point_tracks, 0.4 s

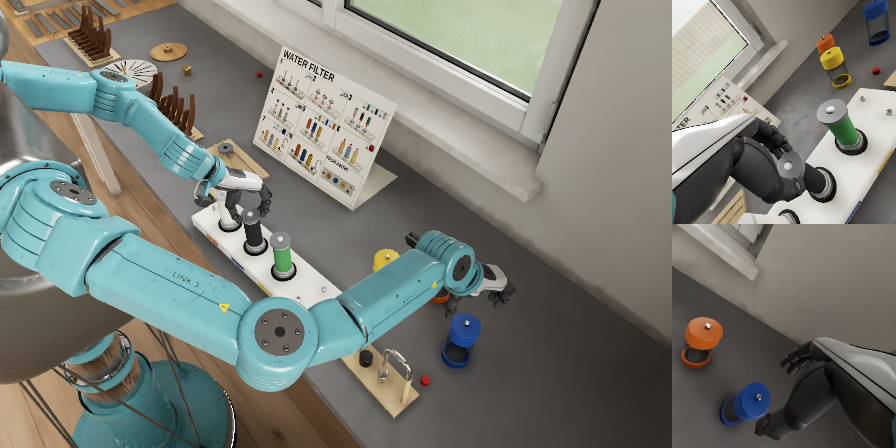R 249 148 897, -1 68 73, 94 -24 23, 78, tips 15 1 124, 23 93 125, 7 93 126. L -192 -23 1113, 1 69 72, -87 36 -34, 38, tips 16 -19 124, 24 -71 125, 6 -72 125. Base. Camera 948, 0 -68 -73
0: (487.4, 263.3, 0.810)
1: (448.2, 312.2, 0.886)
2: (495.5, 297.2, 0.909)
3: (0.015, 0.001, 0.124)
4: (0.023, 0.093, 0.125)
5: (0.007, 0.093, 0.126)
10: (242.0, 171.5, 1.027)
11: (237.7, 217.2, 1.103)
12: (261.7, 208.0, 1.123)
13: (0.016, -0.019, 0.124)
14: (0.024, -0.071, 0.125)
15: (0.006, -0.072, 0.125)
base: (0.000, 0.000, 0.000)

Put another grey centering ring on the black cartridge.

0: (487.4, 263.4, 0.810)
1: (448.2, 312.2, 0.886)
2: (495.4, 297.3, 0.909)
3: (0.015, 0.000, 0.124)
10: (242.0, 171.5, 1.027)
11: (236.5, 217.7, 1.102)
12: (262.9, 207.6, 1.124)
13: (0.015, -0.015, 0.124)
14: (0.024, -0.075, 0.125)
15: (0.006, -0.076, 0.126)
